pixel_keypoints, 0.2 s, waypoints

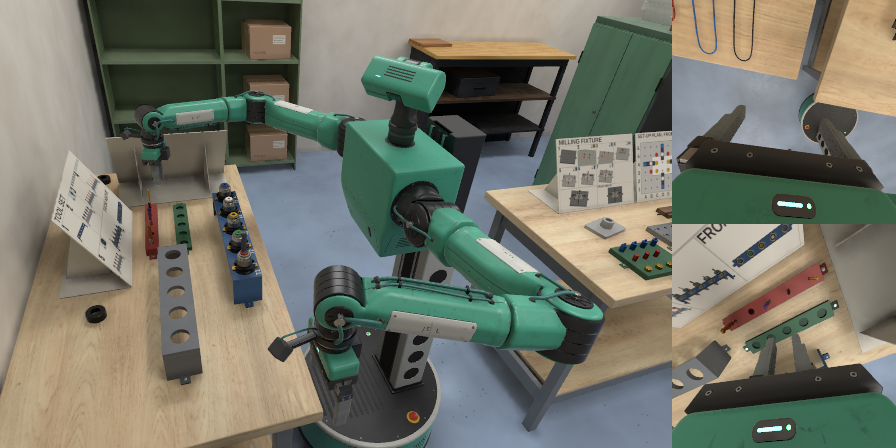R -595 -153 1503, -8 83 55, -2 -56 83, 24. L -15 277 760, -9 82 56, -34 -55 76, 110. Base. Camera 960, 9 -83 -56

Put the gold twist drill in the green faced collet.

R310377522313430522317421521 L496669500 B500500500
